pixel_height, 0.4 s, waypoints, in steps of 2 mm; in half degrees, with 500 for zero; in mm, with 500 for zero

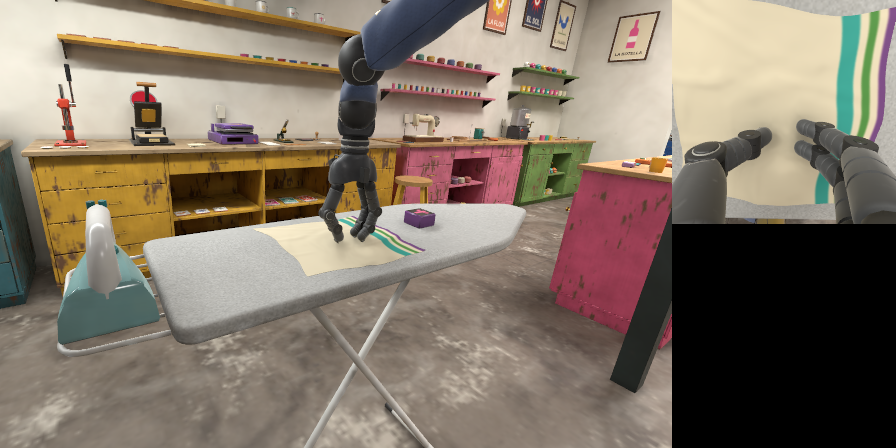R 43 264 751, 0 100 0, 85 0 52, 30, tips 0 -27 176, 15 25 178, -15 25 178. Camera 1167, 2 31 95, 100 -5 0

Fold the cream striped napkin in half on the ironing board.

R348233449500500500501t500500500i500500500m500502501
